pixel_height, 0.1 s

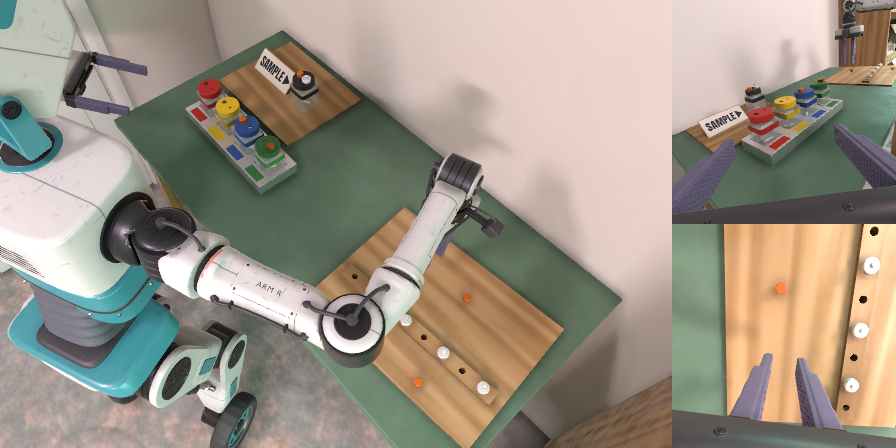R 191 910 504, -1 100 0, -76 -1 -64, 31. L -489 878 940, 97 21 -10, -10 0 -100, 128. Base. Camera 996, 0 84 54, 100 0 0

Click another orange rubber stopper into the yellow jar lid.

R451270080500500499500 L132089118 B500500500
